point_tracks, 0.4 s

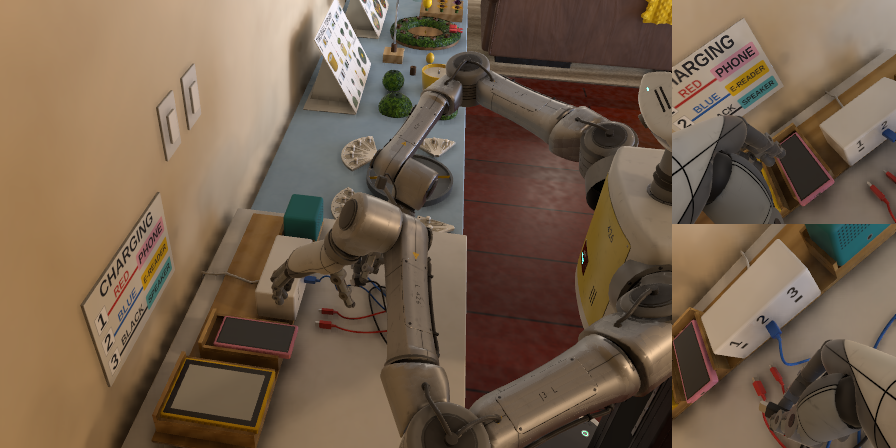R 60 112 1312, -19 86 -47, -55 30 78, 0, tips 19 50 133, 17 70 135, 7 48 68, -11 47 60. L -33 124 1121, 9 74 67, 96 11 -25, 104, tips 9 10 133, 25 -112 135, 7 -113 135, -11 -113 131. Base. Camera 1805, 2 -78 -63
0: (372.9, 226.9, 1.369)
1: (366.4, 275.3, 1.305)
2: (360.7, 277.6, 1.320)
3: (0.019, 0.050, 0.133)
4: (0.017, 0.070, 0.135)
5: (0.007, 0.048, 0.068)
6: (-0.011, 0.047, 0.060)
10: (308.5, 244.8, 1.041)
11: (349.9, 297.4, 1.106)
12: (283.8, 287.9, 1.137)
13: (0.009, 0.010, 0.133)
14: (0.025, -0.112, 0.135)
15: (0.007, -0.113, 0.135)
16: (-0.011, -0.113, 0.131)
base: (0.000, 0.000, 0.000)

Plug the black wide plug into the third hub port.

0: (366.4, 217.0, 1.415)
1: (351.1, 257.9, 1.341)
2: (347.6, 261.4, 1.358)
3: (0.022, 0.076, 0.121)
4: (0.021, 0.043, 0.125)
6: (-0.011, 0.046, 0.060)
10: (308.6, 244.7, 1.041)
11: (349.9, 297.4, 1.106)
12: (283.9, 287.8, 1.137)
